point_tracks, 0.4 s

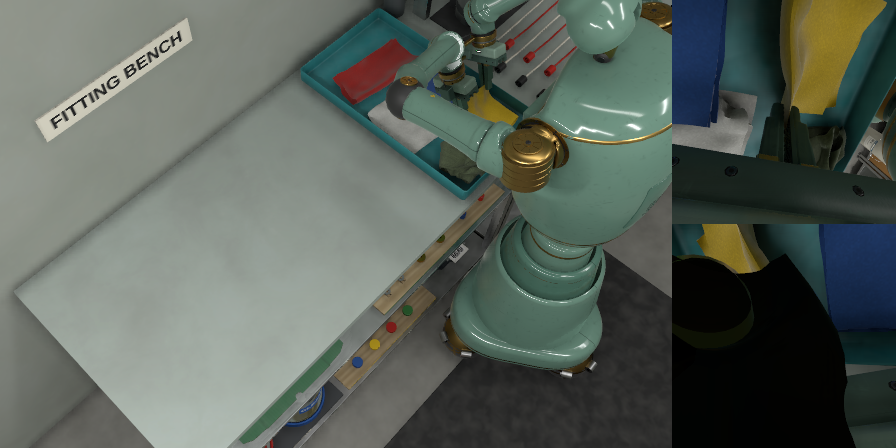R 416 -387 1957, 18 80 57, -65 -34 68, 4. L 344 -298 1915, 32 69 65, 65 34 -68, 3. Base. Camera 2330, 1 -49 -87
0: (482.9, 42.1, 1.889)
1: (488.9, 84.2, 1.949)
2: (481.9, 82.4, 1.966)
10: (452.4, 76.6, 1.837)
11: (465.3, 114.0, 1.907)
12: (458.7, 112.0, 1.923)
base: (0.000, 0.000, 0.000)

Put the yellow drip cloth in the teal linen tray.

0: (477.2, 45.6, 1.914)
1: (483.4, 87.1, 1.974)
2: (475.9, 85.0, 1.992)
10: (447.6, 79.6, 1.858)
11: (460.7, 116.5, 1.928)
12: (453.6, 114.3, 1.945)
